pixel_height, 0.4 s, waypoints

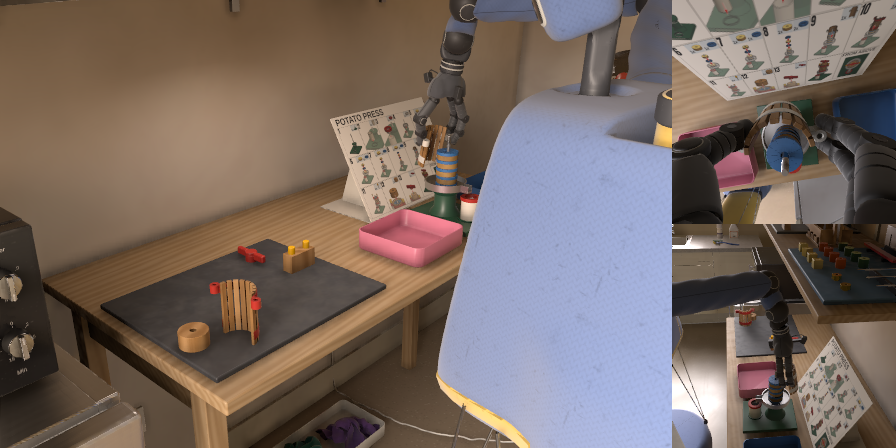R 270 425 1693, -14 98 12, 83 5 55, 81, tips 0 -52 176, 15 50 178, -15 53 178. Base. Camera 645, 0 37 93, 100 0 0

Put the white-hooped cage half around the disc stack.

R438138216499500496486t500506499i500498500m500494500 B500500500
